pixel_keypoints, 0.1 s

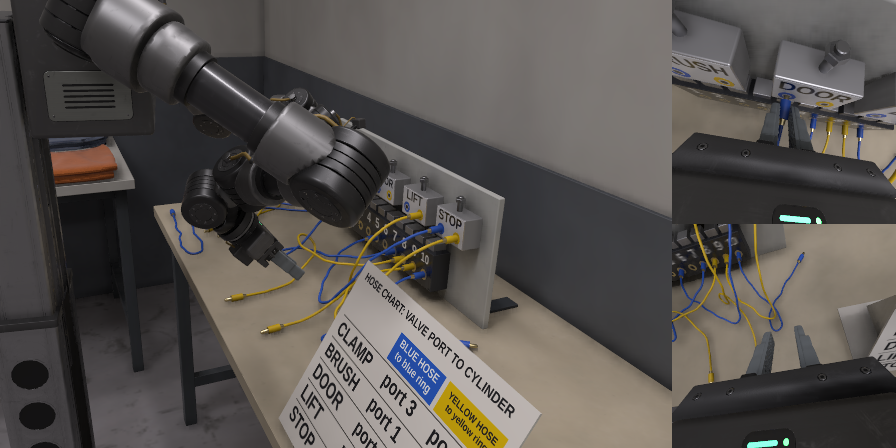R -78 77 1124, 62 56 55, 42 35 -84, 30. L 78 -92 1553, 56 63 54, 42 35 -84, 14. Base. Camera 687, 3 -93 -37

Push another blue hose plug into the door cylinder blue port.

R409507500 L507392502535444505532440498 B500500500
